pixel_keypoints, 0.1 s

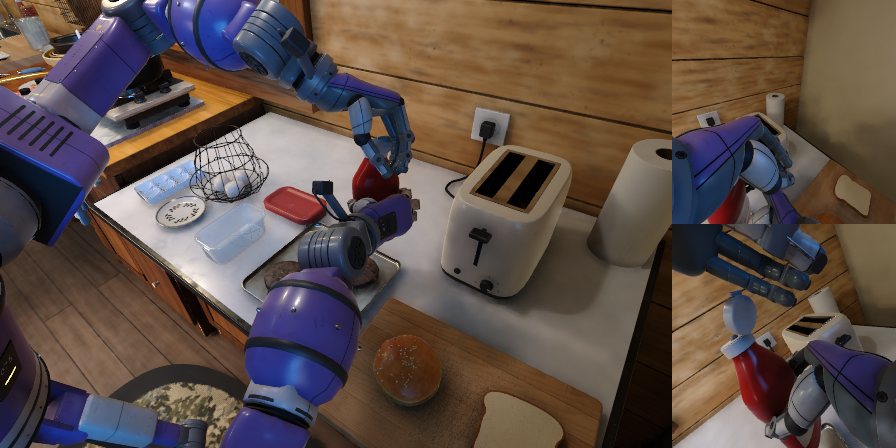R 71 -43 675, -13 -26 96, 98 -17 9, 69, tips 14 6 125, 20 90 125, 3 90 125, -13 86 122. L 77 -79 516, 31 94 14, -89 34 -29, 6, tips 15 -36 124, 21 -57 125, 4 -57 125, -12 -58 122. Camera 613, -7 -75 -65

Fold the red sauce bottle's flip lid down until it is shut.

R558485498518466499559456497t505548488i500470497m501485498r501493500 L527277504544412503563403505t500500500i500500500m500500500r500500500
